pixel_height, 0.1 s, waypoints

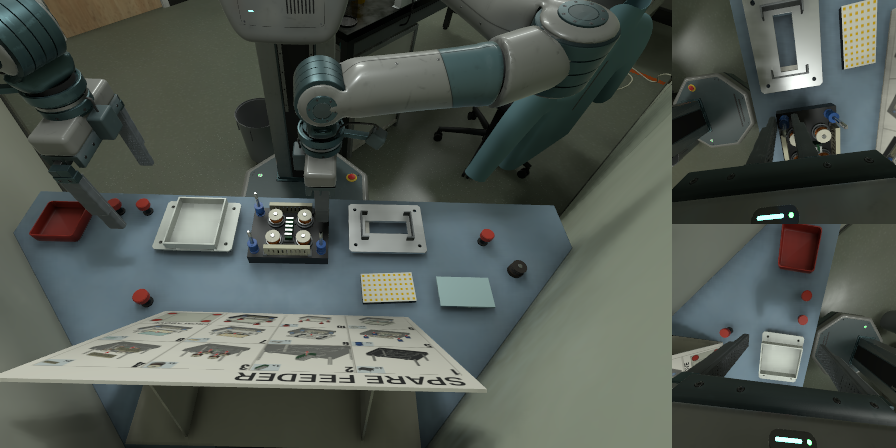R -341 451 372, 1 100 0, 2 0 100, 128. L -15 532 397, 0 100 0, -1 0 -100, 28. Base. Camera 578, 2 83 56, 100 -2 0

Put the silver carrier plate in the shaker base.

R130188128500500500501 L324199074500501499500 B501500500
